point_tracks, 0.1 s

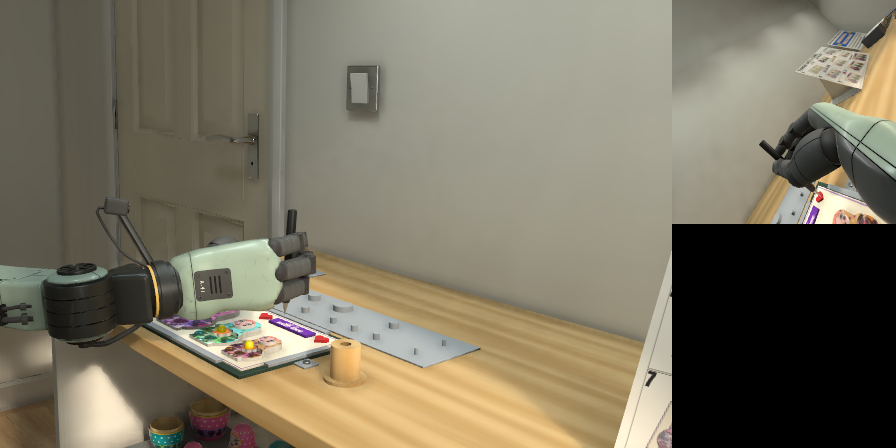R -61 29 932, 44 -15 88, 89 -1 -45, 5, tips 20 43 148, 28 69 150, 5 66 149, -16 62 145. Camera 1140, 3 -98 -18
0: (232.5, 265.2, 0.826)
1: (277.9, 245.7, 0.937)
2: (295.3, 245.7, 0.926)
3: (0.020, 0.043, 0.148)
4: (0.028, 0.069, 0.150)
5: (0.005, 0.066, 0.149)
6: (-0.016, 0.062, 0.145)

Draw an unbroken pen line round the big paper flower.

0: (216.5, 263.7, 0.851)
1: (260.3, 243.9, 0.963)
2: (273.8, 243.6, 0.955)
3: (0.022, 0.071, 0.137)
4: (0.027, 0.052, 0.143)
5: (0.005, 0.059, 0.146)
6: (-0.015, 0.059, 0.143)
